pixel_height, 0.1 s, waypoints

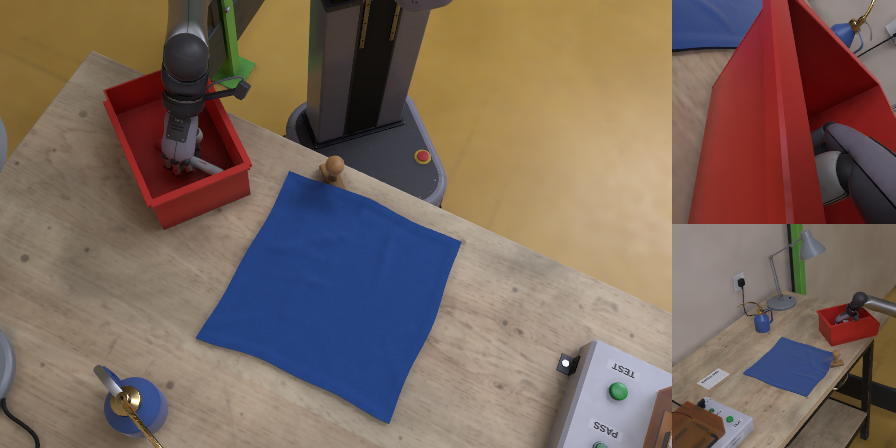R -180 1036 540, 3 99 11, -26 11 -96, 12, tips 13 25 105, 17 50 106, 3 49 105, -11 46 103. Camera 1054, 6 92 38, 100 -6 0

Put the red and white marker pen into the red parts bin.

R191160020500500500498t500500500m500500500r500500500
